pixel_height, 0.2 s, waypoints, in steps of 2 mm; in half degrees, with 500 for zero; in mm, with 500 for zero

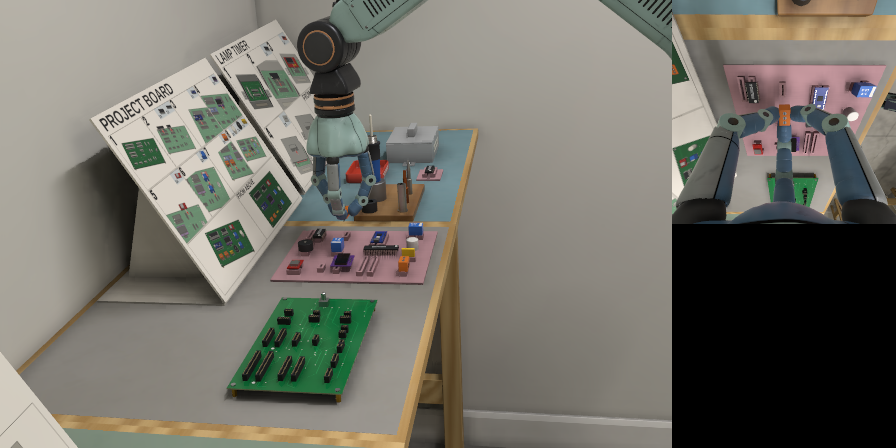R -25 442 1228, 0 100 0, 74 0 -67, 10, tips 0 -13 146, 13 7 147, -10 6 146. Camera 1354, -3 36 93, 100 8 0

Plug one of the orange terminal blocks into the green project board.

R341213458501499500490t500510495i488491493m509494495
